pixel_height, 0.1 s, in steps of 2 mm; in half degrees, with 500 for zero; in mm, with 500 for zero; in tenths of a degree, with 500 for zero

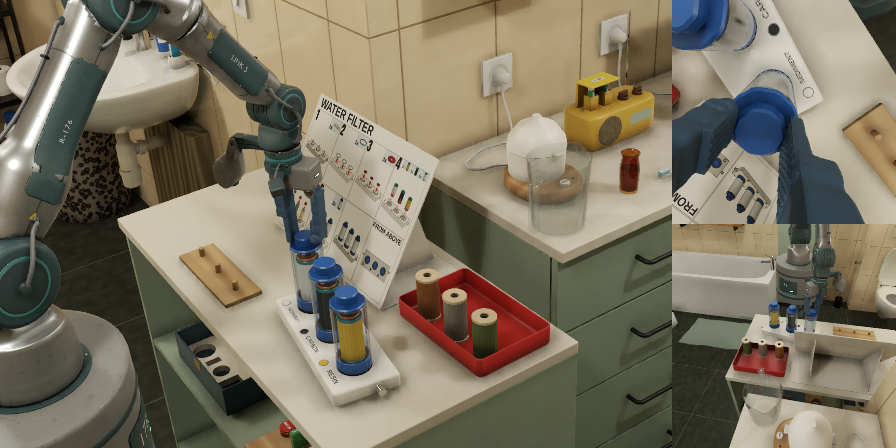R -160 875 1494, 1 100 0, -90 1 44, 37. Base. Camera 1838, -5 50 86, 100 10 0

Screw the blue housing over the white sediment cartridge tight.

R294232481500503500464 B500500500
